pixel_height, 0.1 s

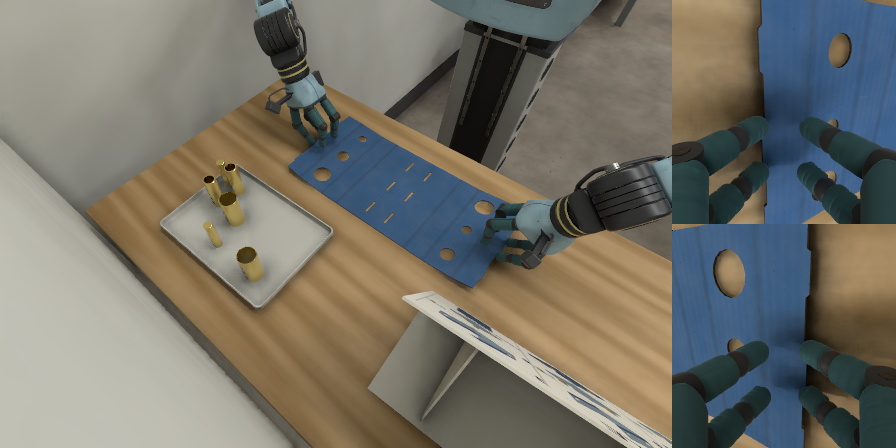R -50 565 616, 32 90 -28, -68 43 59, 19, tips 19 -18 131, 19 18 131, -19 18 131, -19 -18 131. L 270 565 339, -32 90 28, -69 -43 59, 20, tips 19 18 131, 19 -18 131, -19 -19 131, -19 18 131. Base. Camera 594, -3 83 56, 100 3 0

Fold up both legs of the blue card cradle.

R322135030500500500499i500500500m500500500r500500501 L499240030499500500499t500500500i500501500m500500500r500500500 B500500500
